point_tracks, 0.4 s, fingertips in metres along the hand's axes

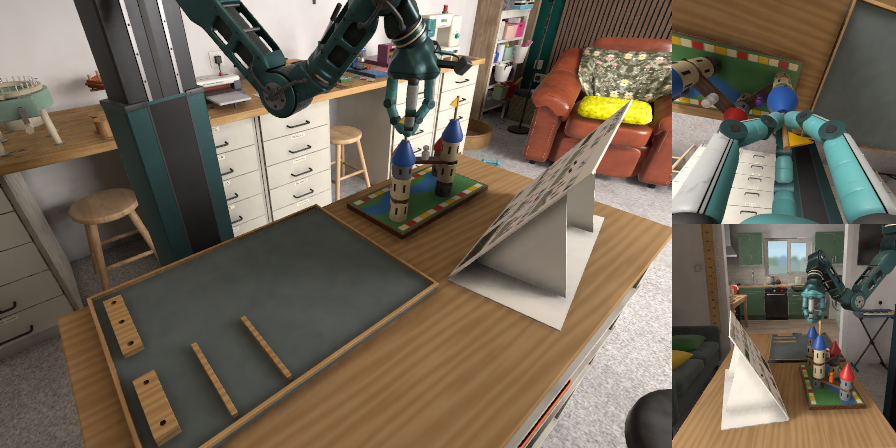R 141 -190 716, 1 85 53, -92 21 -32, 1, tips 0 -8 152, 8 4 153, -9 5 152. Base. Camera 470, -2 -83 -56
0: (413.0, 60.0, 0.652)
1: (411.3, 125.6, 0.719)
2: (401.9, 126.9, 0.712)
3 thumb: (0.000, -0.008, 0.152)
4 index: (0.008, 0.004, 0.153)
5 middle: (-0.009, 0.005, 0.152)
base: (0.000, 0.000, 0.000)

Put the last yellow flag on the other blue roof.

0: (412.5, 65.8, 0.657)
1: (410.6, 130.3, 0.724)
2: (401.9, 131.6, 0.718)
3 thumb: (0.000, -0.003, 0.150)
4 index: (-0.001, 0.000, 0.149)
5 middle: (-0.001, 0.001, 0.148)
